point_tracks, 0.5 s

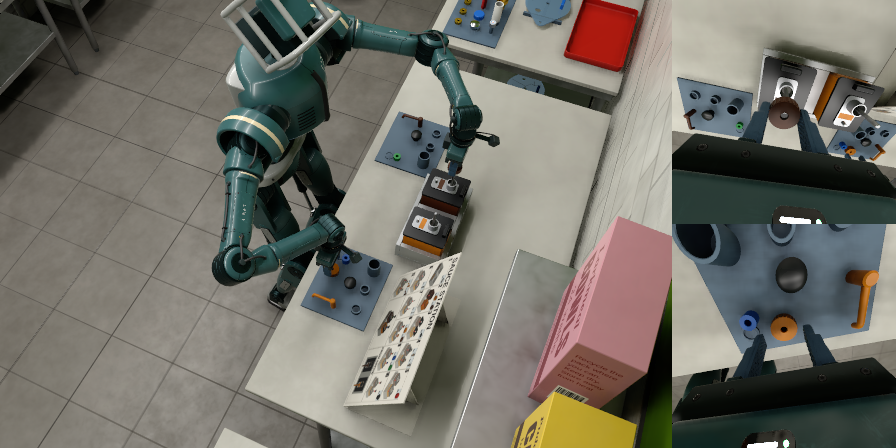R -11 117 1822, 1 51 86, -40 79 -46, 52. L 340 -166 1778, 1 51 86, -40 79 -46, 39. Base. Camera 1679, -2 -51 -86
0: (330.3, 243.1, 1.719)
1: (336.0, 252.8, 1.839)
2: (326.1, 273.2, 1.805)
10: (460.8, 138.4, 1.675)
11: (450.6, 172.5, 1.764)
12: (457.2, 157.1, 1.791)
base: (0.000, 0.000, 0.000)

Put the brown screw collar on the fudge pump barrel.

0: (330.1, 244.4, 1.725)
1: (335.8, 254.0, 1.845)
2: (326.0, 274.3, 1.811)
10: (461.2, 140.5, 1.676)
11: (451.8, 173.3, 1.768)
12: (457.2, 160.5, 1.790)
